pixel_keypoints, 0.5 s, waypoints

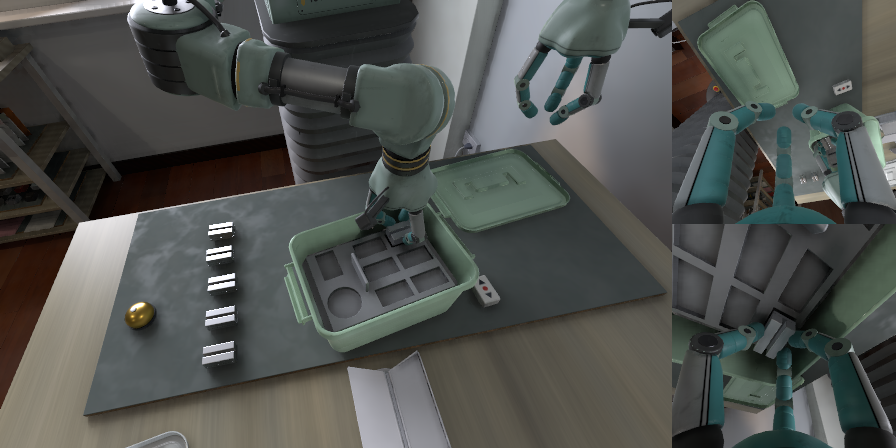R 106 -3 563, 10 54 83, -36 -76 54, 24, tips 0 -32 147, 11 8 145, -13 7 146. L 316 -172 498, 7 64 76, 35 70 -62, 23, tips 0 20 146, 17 -10 146, -17 -10 146. Base. Camera 554, -7 -64 -76

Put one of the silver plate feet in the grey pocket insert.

R565431510565509516557490501t500507498i501497499m499497500 L749194499720338500699316500t500500499i500500500m500500500 B501501501
